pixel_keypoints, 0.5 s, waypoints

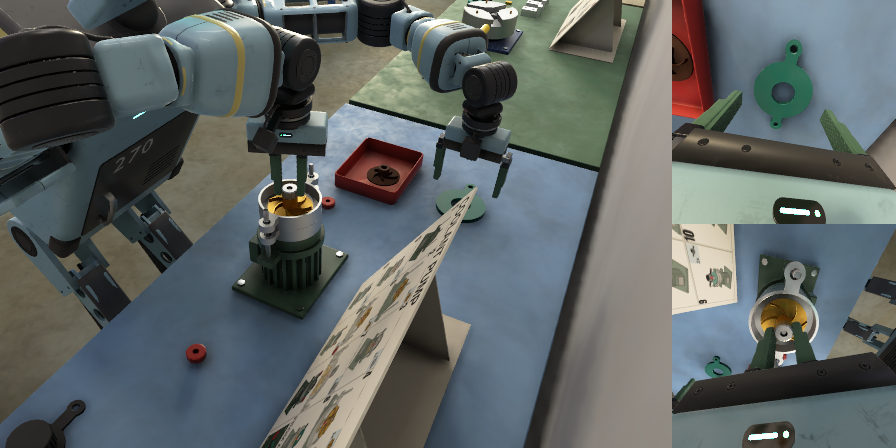R -72 -58 867, -3 76 65, -100 -6 2, 24. L 258 -84 1105, -4 76 65, 89 32 -33, 110. Base. Camera 707, 3 -76 -65

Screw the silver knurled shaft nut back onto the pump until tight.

R452342500473446499435443499 L641356500661450500598421500 B500500500
